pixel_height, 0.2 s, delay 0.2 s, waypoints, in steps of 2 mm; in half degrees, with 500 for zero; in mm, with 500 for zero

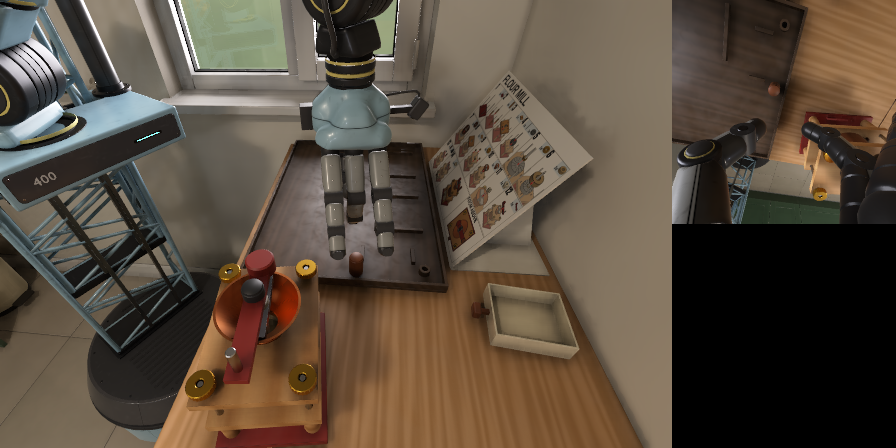R 14 305 406, 0 100 -2, 8 -2 -100, 43, tips 0 -34 176, 30 124 157, 0 32 178, -30 123 159. Camera 1364, -2 66 75, 100 3 0

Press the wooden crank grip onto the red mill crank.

R355219499500486500501t500500500i500500500m500501500r500502498
